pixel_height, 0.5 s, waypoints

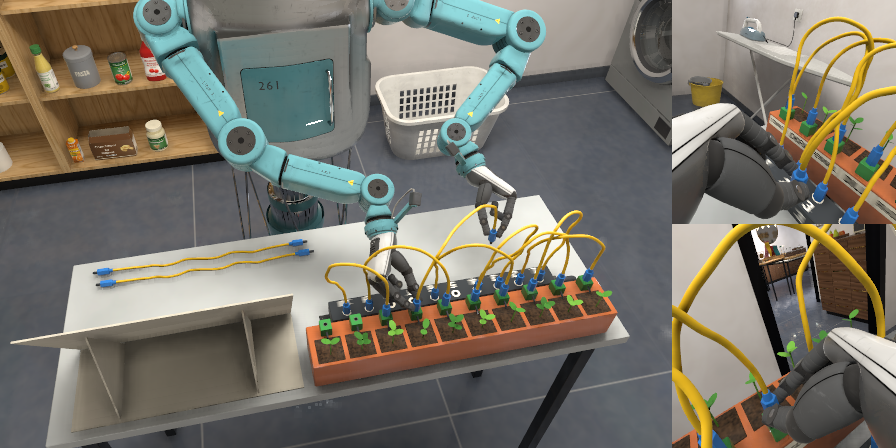R 133 878 634, 63 56 -53, -63 -2 -77, 1, tips 15 36 124, 16 58 126, 6 45 62. L 317 874 809, -16 58 -80, -98 2 21, 2, tips 18 -35 124, 20 -59 127, 7 -46 62. Base. Camera 987, -1 72 69, 100 1 0

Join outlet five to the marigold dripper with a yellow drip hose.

R412298115500500500499t505537480i508462477m500500500 L492229113500500500498t503481493i499521491m500500500 B500500500
